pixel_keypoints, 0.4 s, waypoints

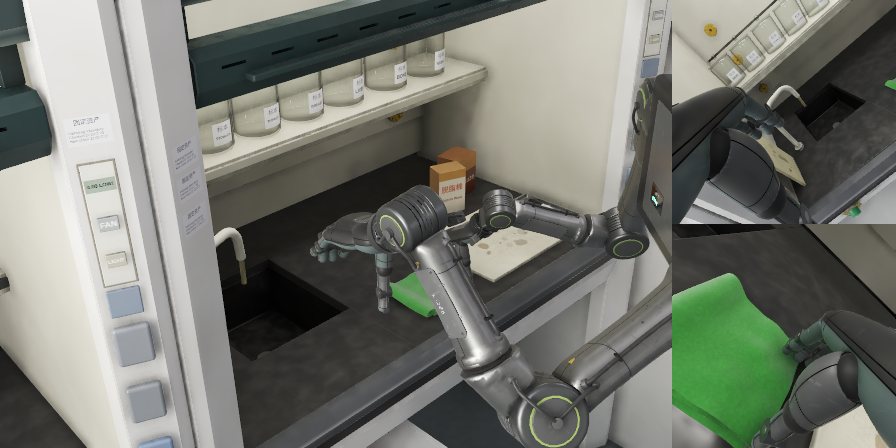R 297 132 2034, 4 87 48, -79 -27 55, 102, tips 18 -2 150, 25 118 150, 5 118 149, -15 116 145, -33 117 125. L 41 86 1290, -9 76 64, 51 59 -62, 114, tips 18 13 147, 25 -124 148, 5 -125 149, -15 -125 145, -33 -123 122. Camera 1117, -5 -88 -47

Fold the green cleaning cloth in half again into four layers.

R614514500631584503596566498t501505501i500497501m500500500r500501500l500500500 L532494501546616501503539501i500500500
